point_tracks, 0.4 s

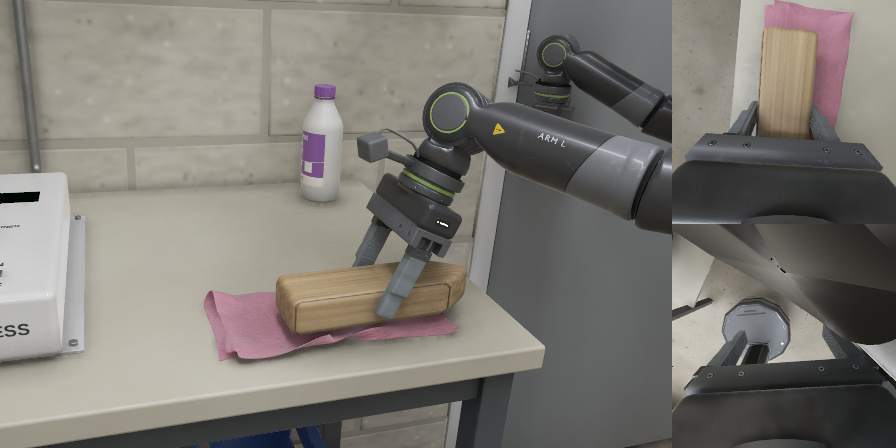R 397 -121 1330, -5 93 37, 45 -31 84, 110. L 40 73 758, -44 88 19, -36 -36 86, 70. Camera 1207, 6 -93 -37
0: (549.4, 99.7, 1.286)
1: (532.2, 169.0, 1.275)
2: (545.1, 153.6, 1.384)
10: (421.7, 192.8, 0.736)
11: (355.7, 271.3, 0.797)
12: (388.8, 307.6, 0.719)

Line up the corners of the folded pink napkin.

0: (549.4, 99.7, 1.285)
1: (532.3, 169.0, 1.275)
2: (545.2, 153.6, 1.384)
10: (420.2, 202.6, 0.742)
11: (356.4, 281.6, 0.799)
12: (385.3, 314.2, 0.730)
